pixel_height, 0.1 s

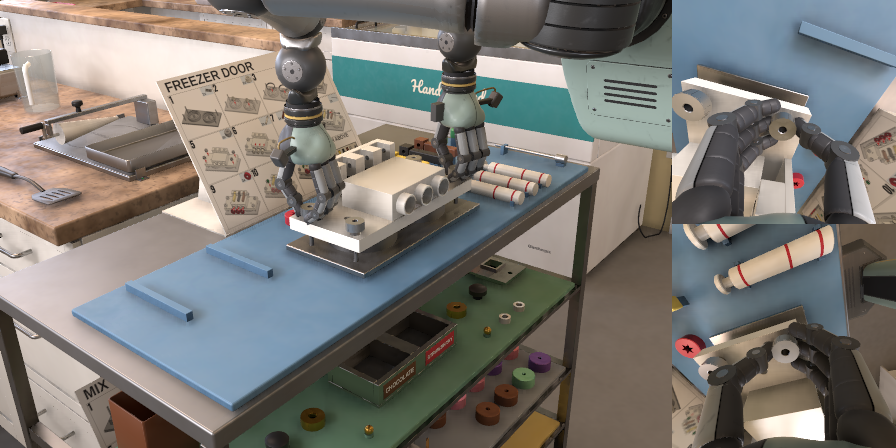R 200 474 1260, 0 100 0, 56 0 -83, 18, tips 0 -17 144, 23 14 146, 0 19 146, -23 15 145. L -63 475 1104, 0 100 0, -87 0 49, 17, tips 0 17 144, 23 -13 145, 0 -18 146, -23 -13 145. Base. Camera 566, -2 42 91, 100 4 0

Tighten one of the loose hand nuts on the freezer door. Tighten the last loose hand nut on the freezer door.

R455168092500500500483t500521491i500490497m500486496r500491497 L309208091500500500484t500478490i500508497m500515495r500508497 B500500500
